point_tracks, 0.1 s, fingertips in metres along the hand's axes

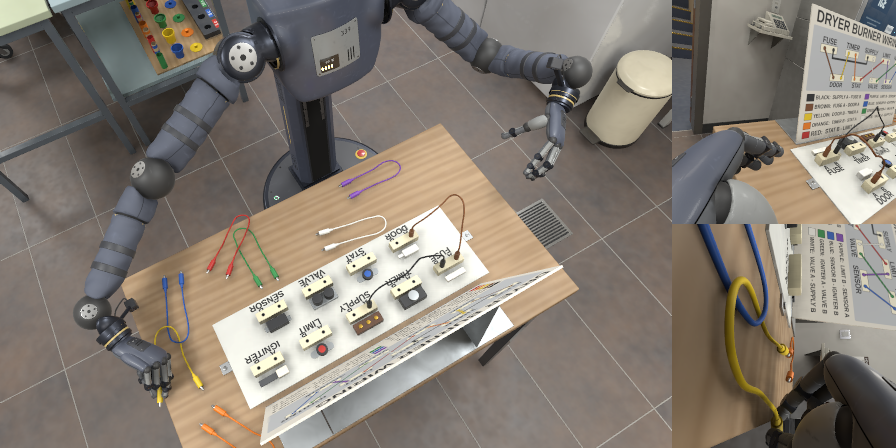R -379 361 1094, 13 97 21, 97 -8 -23, 1, tips 15 35 124, 16 58 126, 7 44 66, -10 40 58, -21 40 53. L 421 -164 1182, -74 52 43, -27 -81 53, 96, tips 15 12 123, 21 -106 124, 4 -106 125, -13 -107 122, -28 -104 102. Camera 1131, -4 -46 -89
0: (147.1, 339.5, 1.069)
1: (154.3, 391.0, 1.096)
2: (162.9, 391.0, 1.092)
3 thumb: (0.015, 0.035, 0.124)
4 index: (0.016, 0.058, 0.126)
5 middle: (0.007, 0.044, 0.066)
6 ring: (-0.010, 0.040, 0.058)
7 little: (-0.021, 0.040, 0.053)
10: (564.6, 120.7, 1.131)
11: (505.5, 134.4, 1.213)
12: (528.3, 171.0, 1.151)
13 thumb: (0.015, 0.012, 0.123)
14 index: (0.021, -0.106, 0.124)
15 middle: (0.004, -0.106, 0.125)
16 ring: (-0.013, -0.107, 0.122)
17 little: (-0.028, -0.104, 0.102)

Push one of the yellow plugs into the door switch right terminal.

0: (145.9, 337.8, 1.063)
1: (153.2, 389.6, 1.091)
2: (161.6, 389.6, 1.086)
3 thumb: (0.016, 0.048, 0.120)
4 index: (0.018, 0.044, 0.121)
5 middle: (0.007, 0.044, 0.063)
6 ring: (-0.010, 0.041, 0.057)
7 little: (-0.021, 0.041, 0.052)
10: (564.6, 120.6, 1.131)
11: (505.5, 134.4, 1.213)
12: (528.3, 171.0, 1.151)
